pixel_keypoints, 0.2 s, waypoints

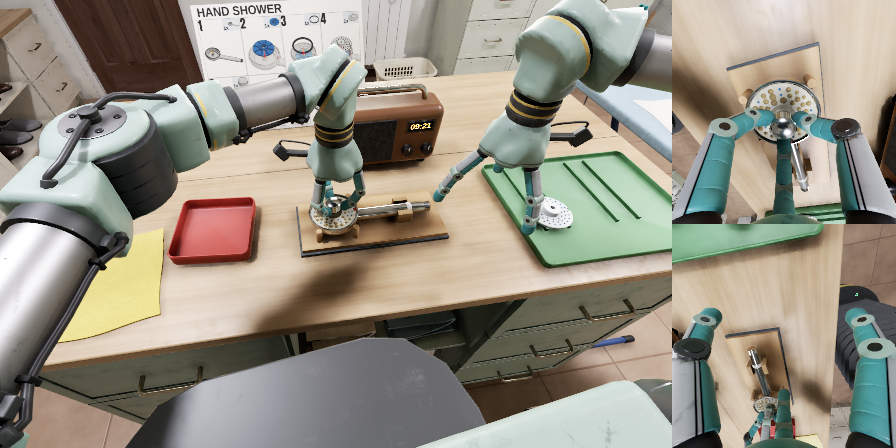R 256 -50 550, 1 64 77, -50 67 -55, 142, tips 0 -82 147, 71 41 147, -71 41 147. L -3 -40 628, 0 64 77, -42 -69 58, 24, tips 0 20 146, 19 -11 146, -15 -9 146. Base. Head -15 50. Camera 532, 0 -64 -77

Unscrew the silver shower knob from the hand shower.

R680364500 L496391500491463488503471513t500487495i485511492m514509492 B500500500 E500500
